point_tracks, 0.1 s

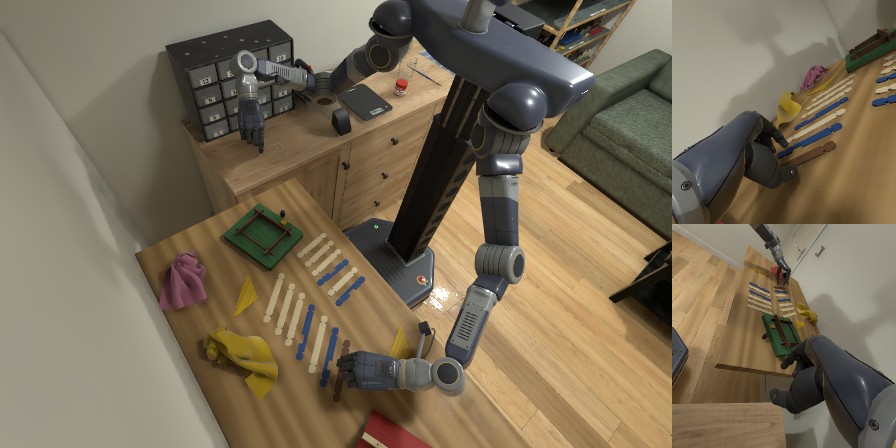R -242 -251 1096, -4 69 72, 24 71 -67, 21, tips 15 22 124, 15 72 126, 6 43 74, -10 40 66, -21 39 60. L 28 342 826, -55 40 73, 82 39 41, 17, tips 14 -23 125, 15 -67 125, 6 -43 74, -9 -40 66, -22 -39 59. Base. Camera 904, 8 -57 -82
0: (254.3, 109.4, 1.010)
1: (258.5, 140.9, 1.110)
2: (259.8, 148.0, 1.083)
3: (0.015, 0.022, 0.124)
4: (0.015, 0.072, 0.126)
5: (0.006, 0.043, 0.074)
6: (-0.010, 0.040, 0.066)
7: (-0.021, 0.039, 0.060)
10: (379.0, 360.2, 0.738)
11: (353.1, 367.1, 0.834)
12: (340.5, 363.6, 0.819)
13: (0.014, -0.023, 0.125)
14: (0.015, -0.067, 0.125)
15: (0.006, -0.043, 0.074)
16: (-0.009, -0.040, 0.066)
17: (-0.022, -0.039, 0.059)
base: (0.000, 0.000, 0.000)

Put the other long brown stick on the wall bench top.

0: (254.3, 109.3, 1.010)
1: (258.6, 140.8, 1.110)
2: (259.8, 147.9, 1.083)
10: (372.7, 345.8, 0.738)
11: (348.7, 355.2, 0.833)
12: (336.6, 353.4, 0.818)
13: (0.015, -0.026, 0.125)
16: (-0.010, -0.040, 0.066)
